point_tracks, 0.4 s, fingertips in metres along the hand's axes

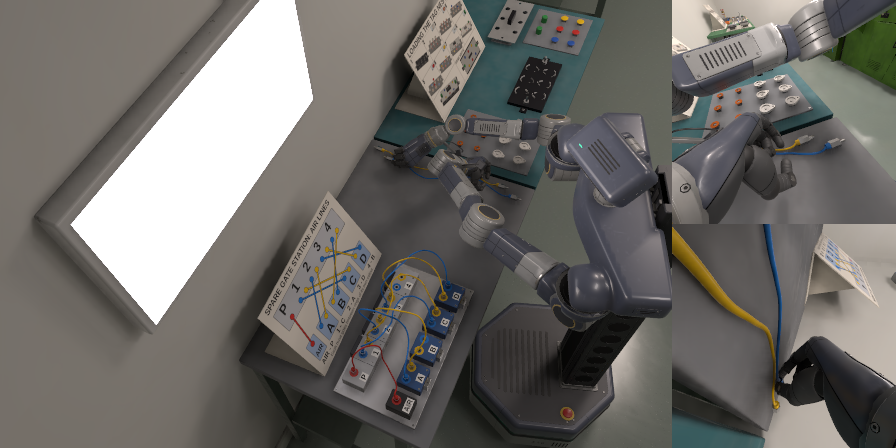R 203 -220 2073, -66 3 75, -49 74 -45, 0, tips 13 37 125, 17 57 126, 7 44 70, -10 40 62, -21 39 55. L 480 -131 1950, 51 64 58, -46 77 -45, 9, tips 17 -30 107, 18 -64 108, 6 -43 74, -10 -40 66, -21 -39 60. Base. Camera 1633, -11 -55 -83
0: (421.6, 154.6, 1.983)
1: (396.0, 156.5, 2.078)
2: (393.4, 160.6, 2.069)
3 thumb: (0.013, 0.037, 0.125)
4 index: (0.017, 0.057, 0.126)
5 middle: (0.007, 0.044, 0.070)
6 ring: (-0.010, 0.040, 0.062)
7 little: (-0.021, 0.039, 0.055)
10: (470.8, 155.8, 1.880)
11: (483.5, 185.5, 1.943)
12: (486.6, 178.9, 1.956)
13 thumb: (0.017, -0.030, 0.107)
14 index: (0.018, -0.064, 0.108)
15 middle: (0.006, -0.043, 0.074)
16 ring: (-0.010, -0.040, 0.066)
17 little: (-0.021, -0.039, 0.060)
base: (0.000, 0.000, 0.000)

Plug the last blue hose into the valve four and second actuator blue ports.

0: (421.5, 152.5, 1.974)
1: (395.9, 154.5, 2.069)
2: (393.2, 158.6, 2.060)
3 thumb: (0.016, 0.052, 0.120)
4 index: (0.018, 0.043, 0.121)
5 middle: (0.007, 0.044, 0.065)
6 ring: (-0.010, 0.041, 0.057)
7 little: (-0.021, 0.041, 0.052)
10: (470.7, 155.7, 1.881)
11: (483.4, 185.4, 1.943)
12: (486.5, 178.9, 1.956)
14 index: (0.017, -0.063, 0.108)
